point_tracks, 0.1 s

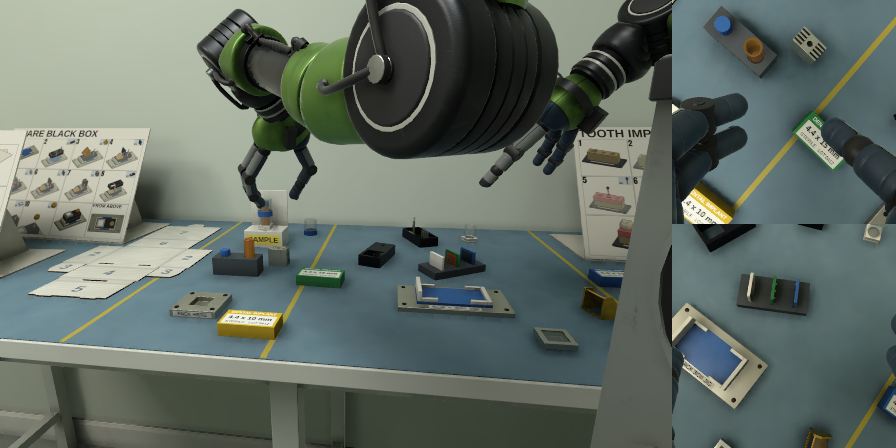R 286 -85 610, -25 66 71, 83 -24 51, 126, tips 0 -75 146, 12 74 147, -12 74 147. L -100 -51 662, -16 80 57, 88 -14 45, 46, tips 0 33 145, 12 -31 146, -12 -31 146. Camera 279, 0 -97 -25
0: (570.7, 101.0, 0.525)
1: (488.9, 177.0, 0.573)
2: (544.6, 161.3, 0.648)
3: (0.000, -0.075, 0.146)
4: (0.012, 0.074, 0.147)
5: (-0.012, 0.074, 0.147)
10: (281.5, 125.2, 0.594)
11: (293.9, 190.5, 0.677)
12: (256.5, 194.7, 0.647)
13: (0.000, 0.033, 0.145)
14: (0.012, -0.031, 0.146)
15: (-0.012, -0.031, 0.146)

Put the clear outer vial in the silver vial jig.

0: (570.5, 101.0, 0.525)
1: (488.8, 177.0, 0.573)
2: (544.5, 161.3, 0.647)
10: (324.5, 123.5, 0.620)
11: (335.6, 186.3, 0.703)
12: (299.2, 189.8, 0.679)
14: (0.012, -0.032, 0.146)
15: (-0.012, -0.032, 0.146)
